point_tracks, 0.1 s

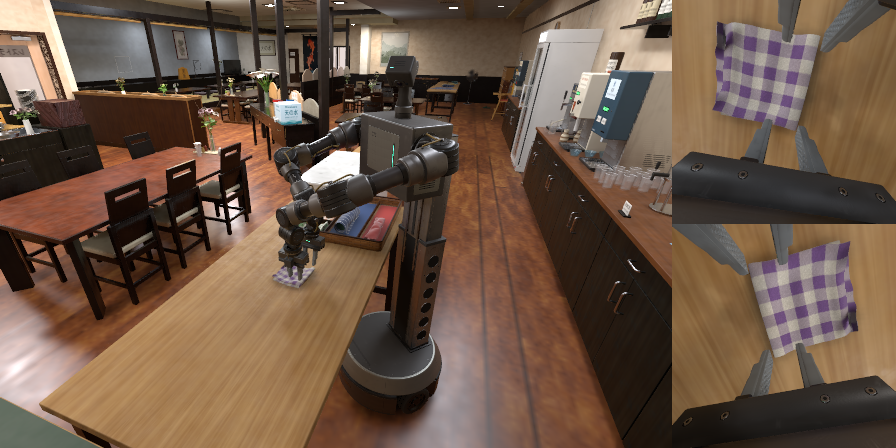R -113 158 1428, -9 91 40, -90 -24 35, 33. L -162 205 1336, 0 83 56, 90 24 -35, 33. Base. Camera 841, 0 -89 -45
0: (310.2, 234.8, 1.381)
1: (314.1, 261.9, 1.419)
2: (303.2, 258.4, 1.438)
10: (292.3, 251.0, 1.269)
11: (300.2, 276.4, 1.327)
12: (288.7, 272.4, 1.346)
base: (0.000, 0.000, 0.000)

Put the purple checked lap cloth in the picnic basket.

0: (311.8, 238.9, 1.382)
1: (315.7, 265.8, 1.420)
2: (304.7, 262.3, 1.439)
10: (295.2, 254.2, 1.274)
11: (303.1, 279.3, 1.332)
12: (291.6, 275.4, 1.351)
